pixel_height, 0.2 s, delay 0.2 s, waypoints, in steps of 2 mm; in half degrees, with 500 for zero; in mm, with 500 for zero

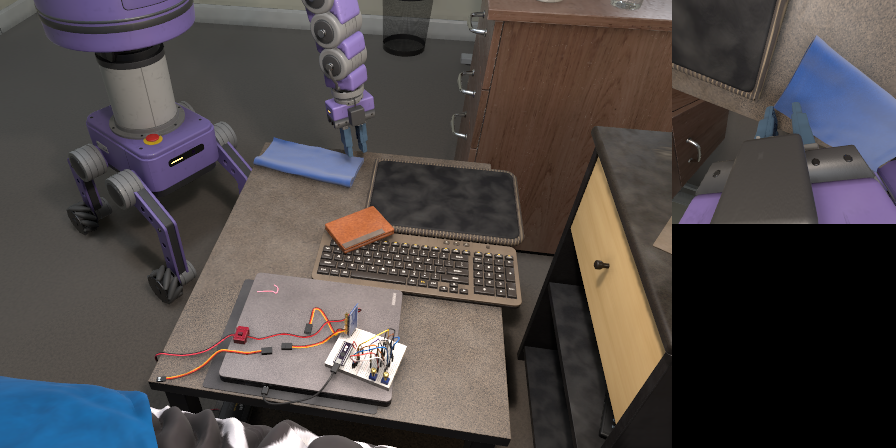R 46 686 1042, 14 99 -6, -92 11 -37, 24. Camera 1153, 0 66 75, 100 0 0

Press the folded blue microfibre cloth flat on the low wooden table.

R358152226499501500476
